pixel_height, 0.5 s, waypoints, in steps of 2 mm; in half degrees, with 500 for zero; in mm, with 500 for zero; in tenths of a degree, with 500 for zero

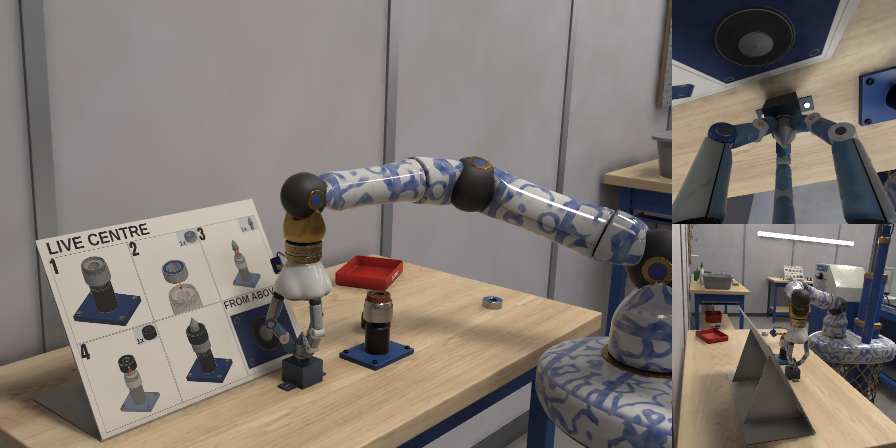R -45 522 1274, 0 100 0, 100 0 3, 18, tips 0 -17 145, 17 8 145, -14 7 145. Base. Camera 1445, 0 24 97, 100 -2 0

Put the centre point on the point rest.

R301353454500499500486t500501500i499500500m501500500 B500500500
